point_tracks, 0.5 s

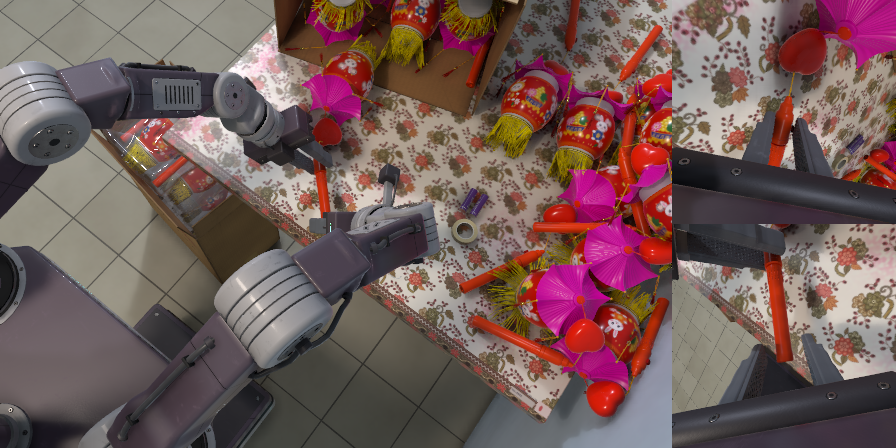R -10 2 987, -42 -2 91, 91 -1 42, 44. L -32 -110 1043, 52 29 80, 84 -32 -44, 24. Camera 1742, 3 -35 -94
0: (361.2, 226.3, 0.878)
1: (311.6, 224.5, 0.974)
2: (345.6, 224.1, 1.000)
10: (277.1, 134.6, 0.947)
11: (327.4, 157.5, 1.033)
12: (307.4, 166.3, 1.052)

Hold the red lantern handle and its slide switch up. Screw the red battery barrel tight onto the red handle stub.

0: (351.9, 253.9, 0.851)
1: (310.1, 227.3, 0.949)
2: (346.9, 223.4, 0.966)
10: (279.4, 122.3, 0.947)
11: (325.1, 155.4, 1.033)
12: (309.1, 163.0, 1.045)
